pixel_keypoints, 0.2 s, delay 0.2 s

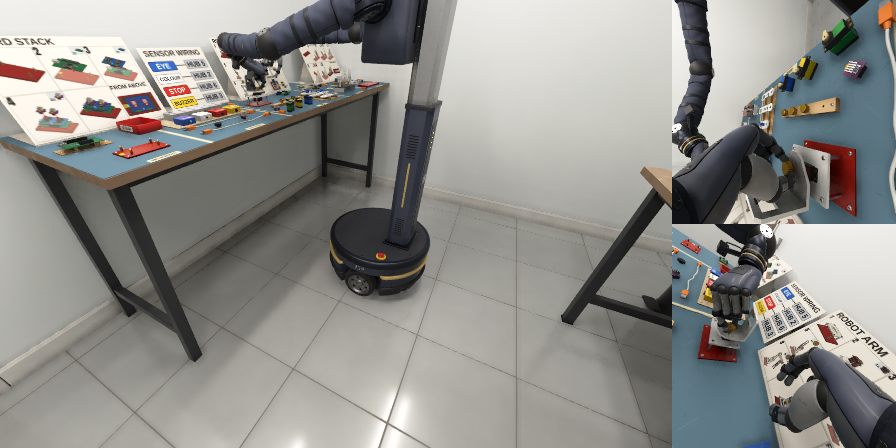R -335 -781 1453, -25 87 43, -86 1 -52, 33, tips 15 23 125, 24 71 125, 7 71 125, -10 41 66, -22 39 60. L -370 -647 1322, -17 45 88, -95 18 -27, 5, tips 15 -33 124, 15 -63 125, 7 -45 63, -10 -42 56, -22 -41 51. Base. Camera 1127, 2 -83 -55

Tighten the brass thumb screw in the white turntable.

R439235500439276497431274502t500500500i500499500m500499500r500500499l500500500 L423258506418295496426294505t500503500i500496500m500500501r499500500l500500500 B500500500
